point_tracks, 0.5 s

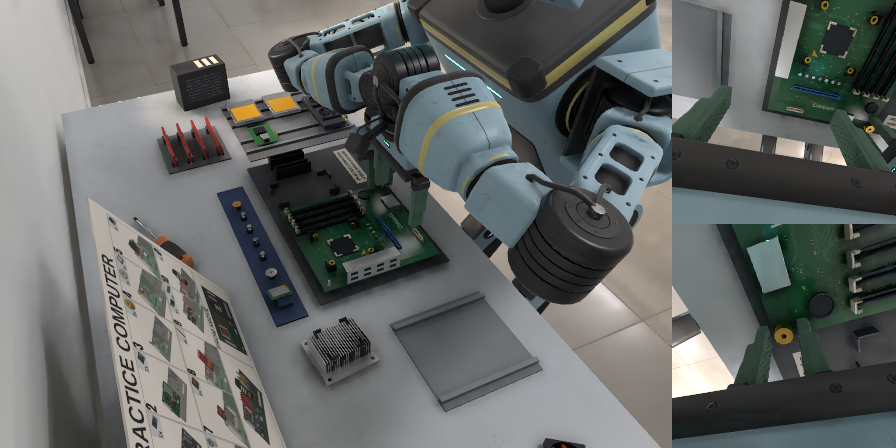R 88 -88 1133, 1 75 66, -94 23 -25, 27. L 97 -43 888, 2 75 66, -41 -60 69, 102. Base. Camera 732, -2 -75 -66
0: (381.5, 127.3, 1.054)
1: (389.6, 176.5, 1.139)
2: (367.9, 181.4, 1.127)
10: (401.4, 130.4, 0.808)
11: (379.1, 174.8, 0.930)
12: (416.5, 219.0, 0.846)
base: (0.000, 0.000, 0.000)

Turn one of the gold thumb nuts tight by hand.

0: (381.0, 127.3, 1.053)
1: (384.9, 173.1, 1.147)
2: (372.4, 184.9, 1.119)
